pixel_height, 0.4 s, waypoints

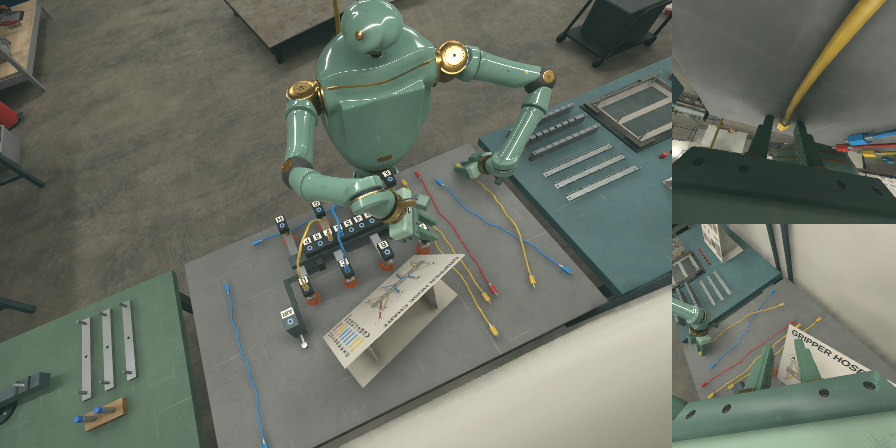R 137 706 362, 70 71 -5, -8 0 -100, 30. L 359 1071 822, -43 71 56, -79 0 -61, 29. Base. Camera 1087, -11 87 48, 99 13 0

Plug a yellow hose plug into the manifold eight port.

R430229381 L460166014500500500471 B500500500
